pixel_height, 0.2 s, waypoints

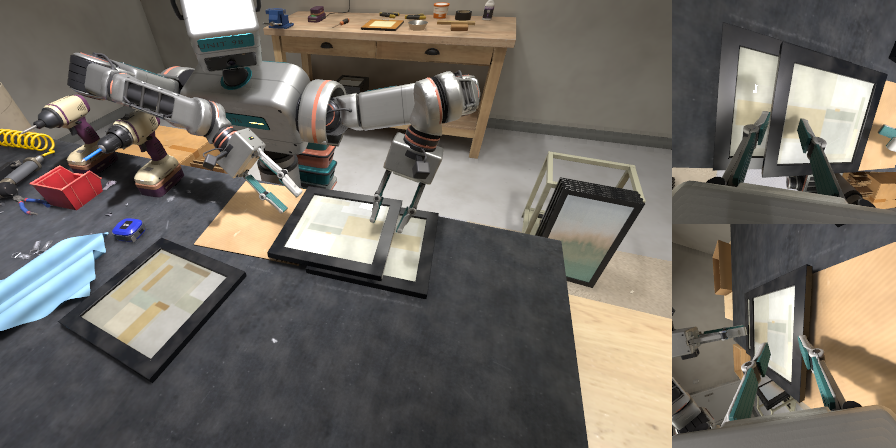R -140 491 646, 69 60 -41, -67 74 -3, 50. L 93 499 566, -28 96 -9, -91 -24 33, 50. Camera 570, -3 67 74, 100 5 0

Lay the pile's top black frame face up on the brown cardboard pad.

R286197078 L388218071500500500500
